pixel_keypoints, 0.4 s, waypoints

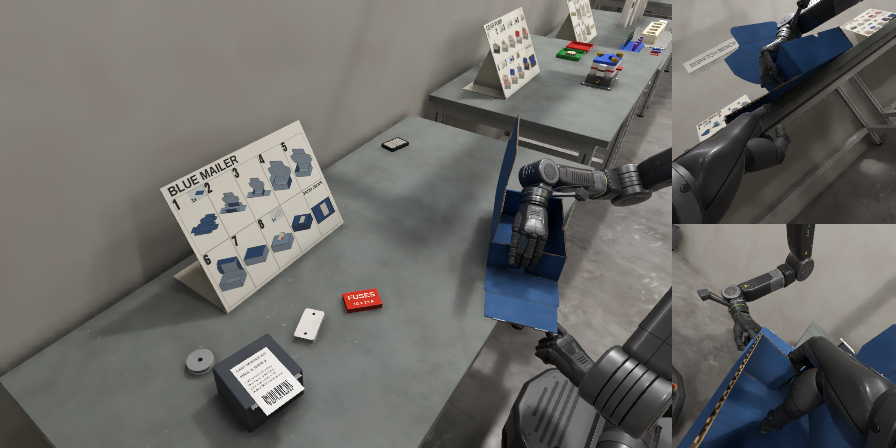R 456 94 1109, -12 94 31, -30 27 -92, 50, tips 15 -13 123, 21 52 124, 4 52 124, -12 54 121, -27 89 109. L 470 286 1073, -35 18 92, 35 94 -5, 0, tips 32 -78 95, 27 -145 95, 5 -40 64, -9 -38 59, -22 -38 55. Base. Camera 1550, 1 -80 -60

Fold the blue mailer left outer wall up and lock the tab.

R702487504689551506691568500t501497498i500499499m500500500r500496497l500501500 L747680507704680506701668505t500500500i500499498m500500499r500500500l500501500 B500500500
